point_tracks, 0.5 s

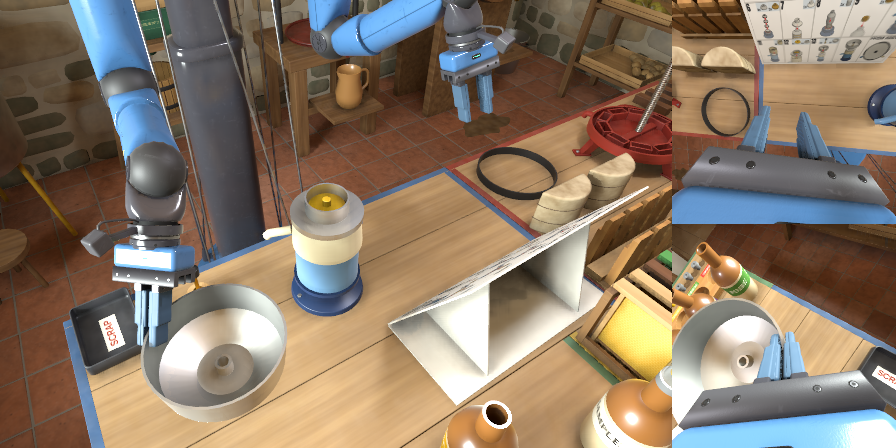R -248 150 642, -5 100 5, -96 -6 27, 7. L 271 -221 920, 27 82 50, -90 40 -18, 39. Base. Camera 776, 1 -72 -69
0: (154.2, 245.9, 0.635)
1: (160.6, 335.2, 0.638)
2: (143.3, 332.7, 0.646)
10: (466.3, 47.0, 0.860)
11: (461.4, 114.8, 0.915)
12: (487.1, 104.0, 0.925)
base: (0.000, 0.000, 0.000)

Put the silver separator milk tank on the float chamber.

0: (182.1, 163.2, 0.640)
1: (193.8, 251.3, 0.644)
2: (180.3, 251.6, 0.648)
10: (466.2, 46.8, 0.861)
11: (461.3, 114.6, 0.915)
12: (487.0, 103.8, 0.925)
